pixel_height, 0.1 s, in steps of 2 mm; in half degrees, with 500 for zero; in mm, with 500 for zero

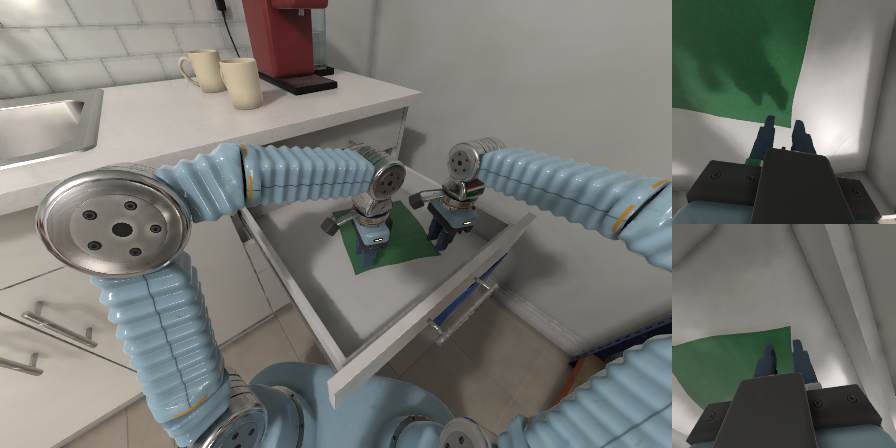R 254 421 376, 0 100 0, 24 0 -97, 26. L 67 421 329, 0 100 0, 24 0 -97, 27. Camera 1092, 0 69 72, 100 0 0

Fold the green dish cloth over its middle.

R433247323500501500500 L363262323
